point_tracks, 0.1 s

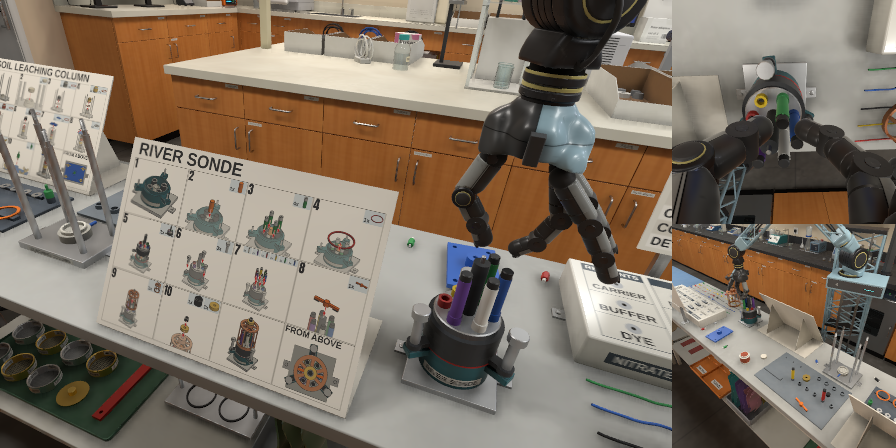R 216 17 507, -5 86 51, 90 26 -34, 20, tips 0 -23 175, 30 120 161, 0 20 178, -30 116 164. Base. Camera 480, 6 -86 -51
0: (530.0, 147.4, 0.446)
1: (485.5, 231.8, 0.514)
2: (517.6, 240.1, 0.500)
3: (0.000, -0.023, 0.175)
4: (0.030, 0.120, 0.161)
5: (0.000, 0.020, 0.178)
6: (-0.030, 0.116, 0.164)
base: (0.000, 0.000, 0.000)

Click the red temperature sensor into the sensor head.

0: (530.0, 147.4, 0.446)
1: (484.8, 231.6, 0.514)
2: (518.2, 240.3, 0.500)
4: (0.030, 0.124, 0.157)
5: (0.000, 0.021, 0.178)
6: (-0.030, 0.124, 0.157)
